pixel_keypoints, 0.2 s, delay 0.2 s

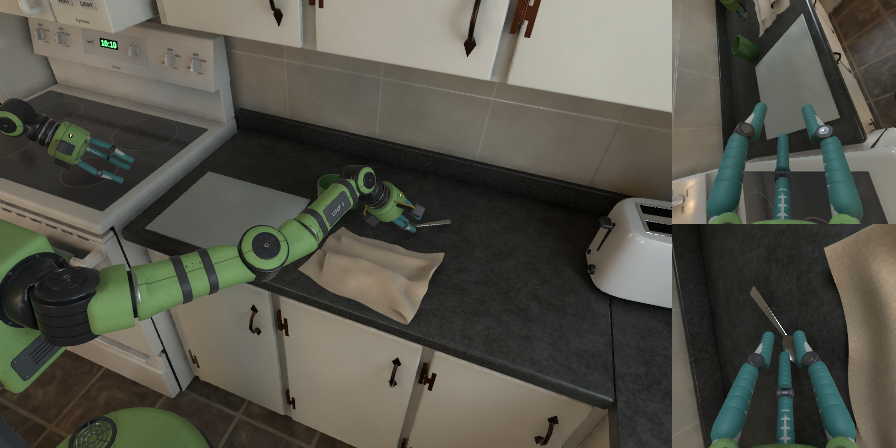R 188 -6 1116, 62 39 68, -1 87 -49, 27. L -494 -131 1034, 81 41 42, -25 89 -39, 47. Camera 774, 2 -75 -66

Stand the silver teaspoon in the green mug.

R547459492574480491575500494 L234378500
